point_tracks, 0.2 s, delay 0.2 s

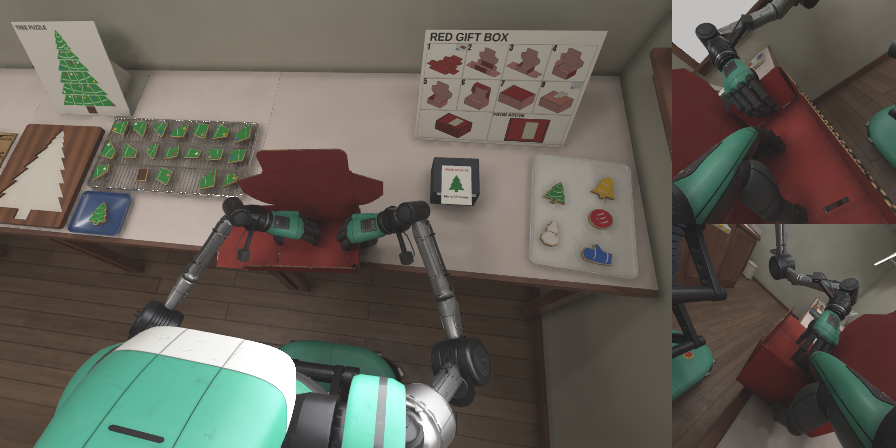R 57 59 987, -7 37 92, -100 -1 -7, 26, tips 15 30 123, 21 72 125, 4 71 124, -13 69 121, -27 70 109. L -106 50 1024, 14 36 92, -99 5 13, 85, tips 15 4 124, 21 -95 125, 3 -97 125, -12 -95 122, -28 -96 107. Base. Camera 1764, -12 -37 -92
0: (362.1, 228.9, 0.876)
1: (364.4, 244.9, 0.988)
2: (347.4, 244.8, 0.985)
3: (0.015, 0.030, 0.123)
4: (0.021, 0.072, 0.125)
5: (0.004, 0.071, 0.124)
6: (-0.013, 0.069, 0.121)
7: (-0.027, 0.070, 0.109)
10: (285.9, 225.7, 0.913)
11: (279.1, 241.6, 1.031)
12: (315.4, 240.2, 1.017)
13: (0.015, 0.004, 0.124)
14: (0.021, -0.095, 0.125)
15: (0.003, -0.097, 0.125)
16: (-0.012, -0.095, 0.122)
17: (-0.028, -0.096, 0.107)
base: (0.000, 0.000, 0.000)

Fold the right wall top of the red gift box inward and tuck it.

0: (361.8, 229.0, 0.882)
1: (364.5, 244.9, 0.994)
2: (346.8, 244.9, 0.991)
3: (0.015, 0.029, 0.123)
5: (0.004, 0.073, 0.124)
7: (-0.027, 0.072, 0.109)
10: (286.5, 227.2, 0.929)
11: (281.7, 243.2, 1.045)
12: (312.2, 241.9, 1.034)
13: (0.015, -0.006, 0.126)
14: (0.021, -0.094, 0.125)
15: (0.003, -0.080, 0.126)
17: (-0.028, -0.096, 0.106)
